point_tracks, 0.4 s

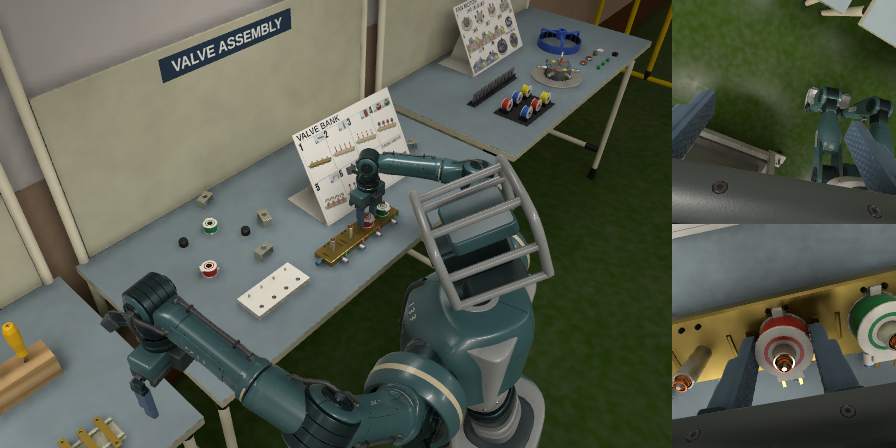R 92 -17 1801, 0 76 65, 67 -49 56, 43. L -267 264 989, 0 75 66, 48 -58 66, 110. Base. Camera 2039, 0 -75 -66
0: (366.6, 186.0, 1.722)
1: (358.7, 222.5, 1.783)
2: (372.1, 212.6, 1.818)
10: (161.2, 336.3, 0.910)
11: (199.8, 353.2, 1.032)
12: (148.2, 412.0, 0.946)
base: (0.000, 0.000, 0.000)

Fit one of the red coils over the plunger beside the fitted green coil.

0: (366.6, 186.4, 1.723)
1: (357.5, 223.8, 1.781)
2: (373.2, 212.1, 1.822)
10: (161.2, 336.2, 0.910)
11: (199.7, 353.0, 1.032)
12: (148.2, 411.8, 0.946)
